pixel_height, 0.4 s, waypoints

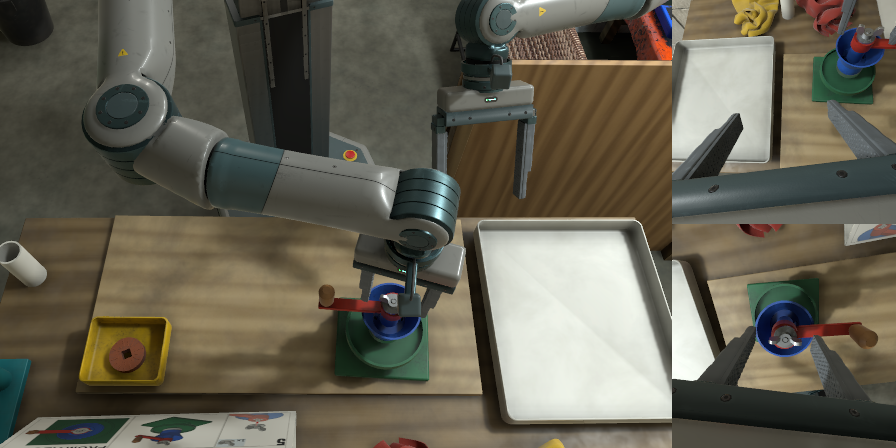R 104 757 300, 0 100 0, -96 0 28, 75. L 241 724 464, 9 80 -59, -99 0 -15, 116. Base. Camera 958, 2 87 49, 100 -2 0

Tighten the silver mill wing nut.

R395289232500500500500 L479193234 B500500500
